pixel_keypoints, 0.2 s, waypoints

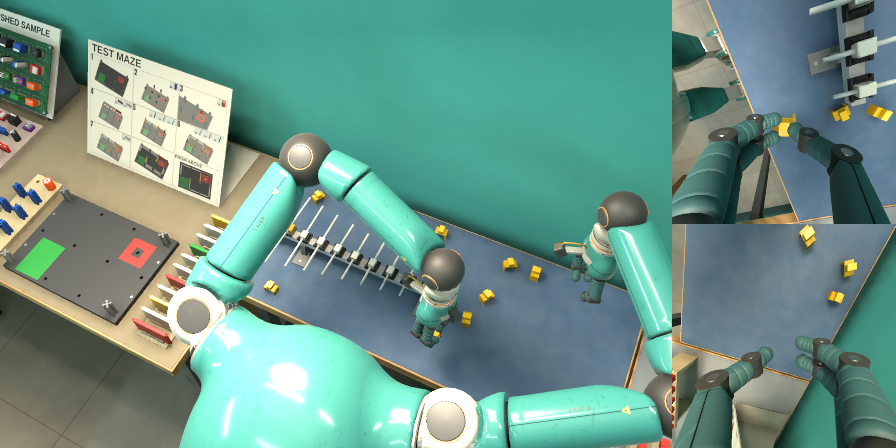R 470 116 1223, 5 57 82, 8 -82 56, 24, tips 0 -21 146, 12 20 147, -12 20 147. L 193 209 1264, 7 57 82, 73 -59 35, 7, tips 0 13 145, 12 -11 146, -12 -11 147. Base. Camera 1262, -5 -57 -82

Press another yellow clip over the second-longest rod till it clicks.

R763540500747603501744577499t500500500i500500500m500500500 L574582512576623509567630513t500489496i500508497m500508497 B500500500
